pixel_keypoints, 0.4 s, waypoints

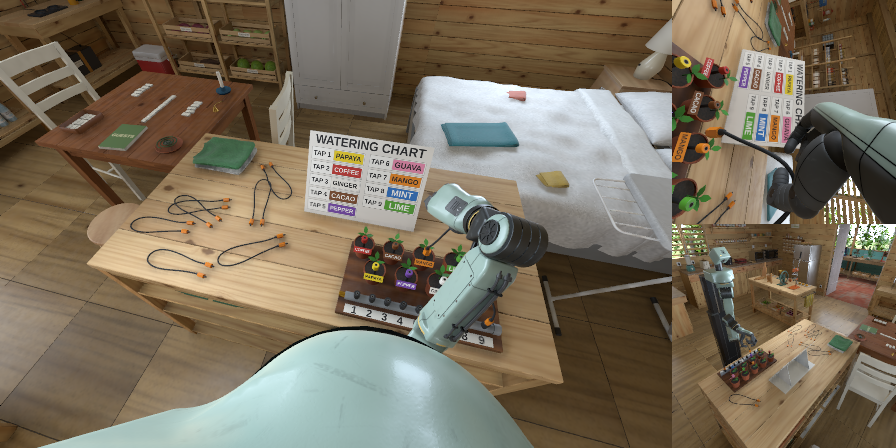R 288 -19 664, 49 9 87, -64 -64 43, 14, tips 23 33 129, 23 80 130, 8 53 89, -14 49 80. Base. Camera 1626, 0 -61 -79

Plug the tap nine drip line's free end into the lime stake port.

R601496562616511550602496554t500500500i499500500m500500500r500500499 B500500500
